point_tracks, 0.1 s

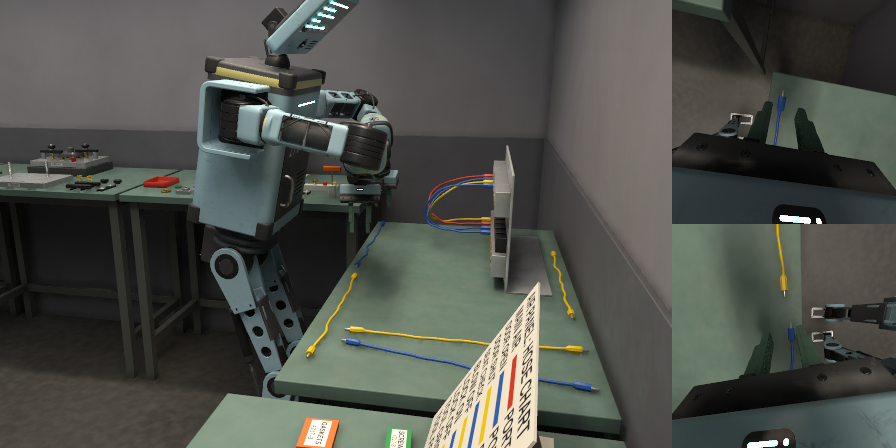R 66 13 1717, -2 100 -6, -100 -1 7, 32. L 162 -74 2146, 10 81 57, 96 7 -26, 32. Base. Camera 577, -1 -97 -26
0: (359.4, 184.6, 1.724)
1: (368.4, 227.8, 1.715)
2: (349.4, 227.5, 1.719)
10: (379.8, 171.8, 2.077)
11: (389.3, 202.1, 2.139)
12: (374.4, 201.2, 2.153)
base: (0.000, 0.000, 0.000)

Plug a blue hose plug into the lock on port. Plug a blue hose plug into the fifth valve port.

0: (360.3, 195.3, 1.756)
1: (367.2, 238.0, 1.742)
2: (348.9, 237.2, 1.753)
10: (380.0, 176.4, 2.082)
11: (389.1, 206.3, 2.146)
12: (374.1, 205.5, 2.158)
